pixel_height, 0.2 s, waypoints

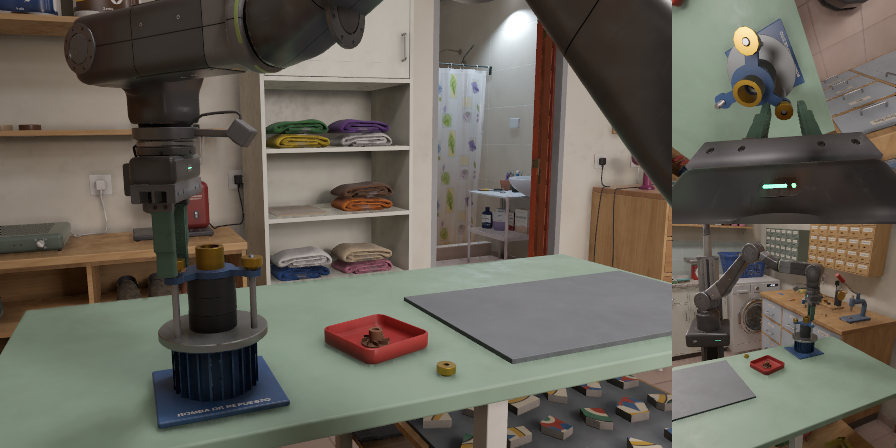R -188 140 630, 0 100 0, 0 0 -100, 37. Camera 318, 0 16 99, 100 1 0

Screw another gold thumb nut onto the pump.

R172261177500500500496
